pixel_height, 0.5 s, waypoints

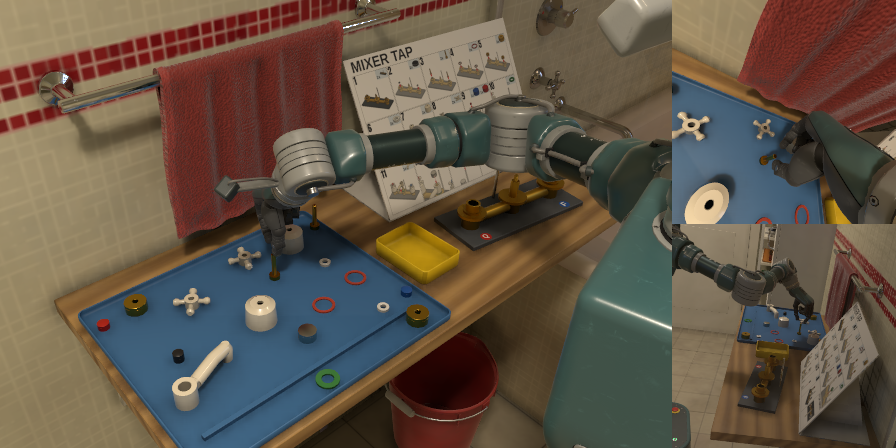R -95 621 837, 0 100 0, -41 0 91, 10, tips 15 29 124, 16 64 125, 6 44 74, -10 40 66, -21 39 60. Base. Camera 698, 0 57 82, 100 -1 0

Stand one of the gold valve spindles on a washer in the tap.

R273253051500500500501t500500500i500500500m500500500r500500500l500500499
